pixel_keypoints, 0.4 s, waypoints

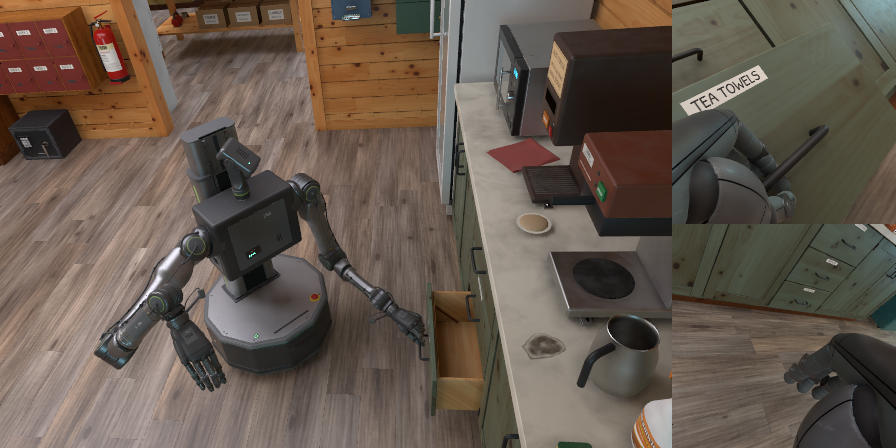R -373 419 1465, 10 77 63, 63 44 -64, 114, tips 18 -13 147, 25 124 148, 5 125 149, -15 125 145, -33 123 122. L 352 507 2109, 52 84 13, -49 17 85, 0, tips 19 -62 143, 19 -80 148, 7 -53 75, -12 -50 69, -26 -48 63. Camera 1947, -10 -77 -63

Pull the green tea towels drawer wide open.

R363671499363688499385730499 L567643502580677502583677502t500500500i501506499m500498496r499499497l500498497
